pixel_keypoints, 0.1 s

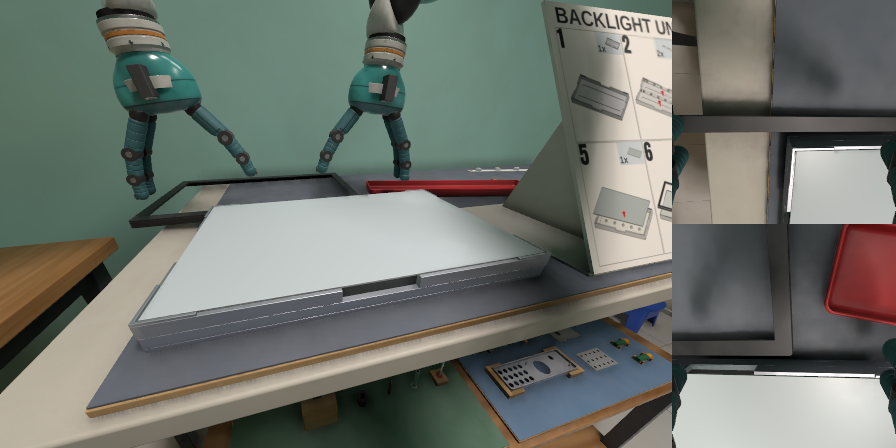R 50 -98 392, -12 91 40, 96 1 27, 126, tips 0 -76 145, 12 73 147, -12 74 147. L -207 -71 334, 14 87 47, 96 -24 16, 126, tips 0 75 145, 12 -75 147, -12 -74 147. Base. Head -14 26. Camera 980, 0 -90 -44

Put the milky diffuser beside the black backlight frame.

R565294395504418400586428411i500500500m500500500 L328280376427421400313454393i500500500m500501500
